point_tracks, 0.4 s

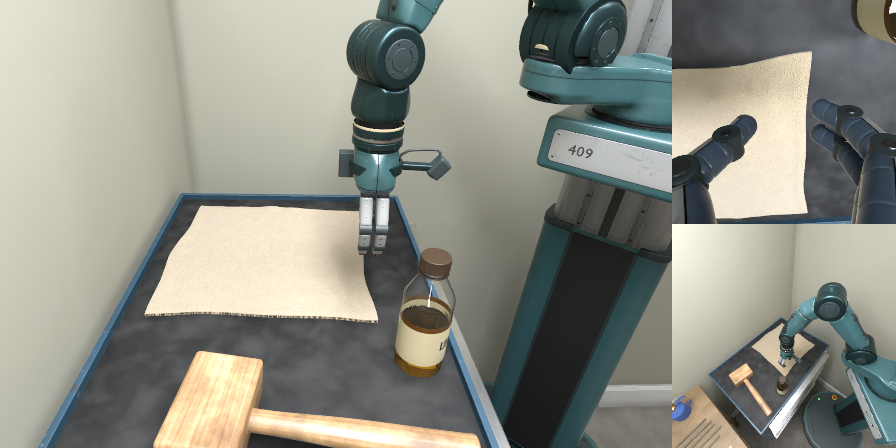R 44 15 587, -4 87 50, 0 50 -87, 35, tips 0 -25 122, 10 24 123, -10 24 123. Camera 1316, 4 -87 -50
0: (375.5, 148.4, 0.527)
1: (366.7, 224.2, 0.611)
2: (369.3, 245.7, 0.563)
3: (0.000, -0.025, 0.122)
4: (0.010, 0.024, 0.123)
5: (-0.010, 0.024, 0.123)

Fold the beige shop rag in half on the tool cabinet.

0: (372.4, 182.8, 0.549)
1: (364.3, 251.3, 0.633)
2: (366.7, 274.4, 0.585)
4: (0.010, 0.025, 0.123)
5: (-0.010, 0.025, 0.123)
